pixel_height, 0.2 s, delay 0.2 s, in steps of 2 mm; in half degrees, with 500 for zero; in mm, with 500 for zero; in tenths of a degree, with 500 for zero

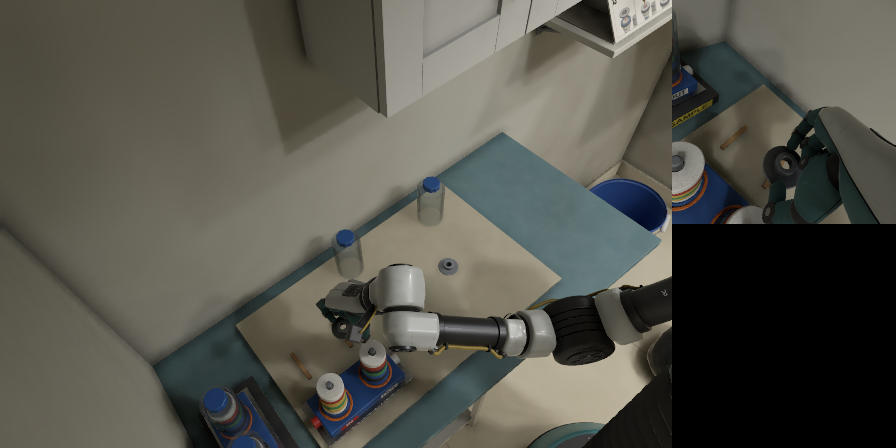R -93 929 439, -10 98 -14, -79 0 61, 25, tips 17 20 107, 16 73 108, 6 45 65, -10 42 58, -22 41 52. Base. Camera 1965, -9 80 60, 99 12 0

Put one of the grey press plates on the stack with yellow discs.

R328371519500504500485t499504499i501496499m500500500r500500500l501499500 B500500500
